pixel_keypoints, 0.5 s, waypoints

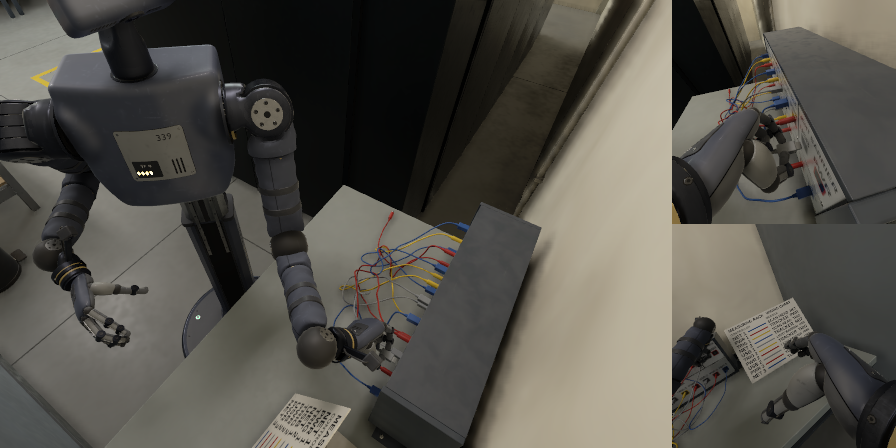R -434 188 784, 87 33 36, 8 63 -77, 96, tips 15 -12 123, 21 106 124, 4 106 125, -13 107 122, -28 104 102. L 110 291 812, 43 72 55, -48 69 -54, 4, tips 16 -33 106, 18 -60 109, 6 -45 62, -10 -43 56, -22 -41 51. Base. Camera 979, 3 -64 -77

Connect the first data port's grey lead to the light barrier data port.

R235607500t500500500i500500500m500500500r500500500l500500500 L530652497549701501553689497t504477485i505524481m500501501r500500500l500500500 B500500500
